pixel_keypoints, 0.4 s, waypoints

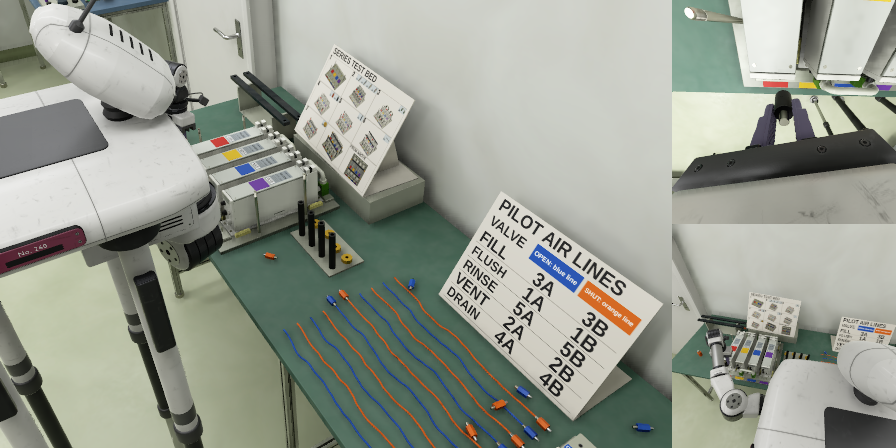R -454 -219 1719, -7 82 57, 75 42 -51, 23. Base. Camera 1082, 1 -77 -64

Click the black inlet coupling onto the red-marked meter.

R343358526344411522348415529 B500500500
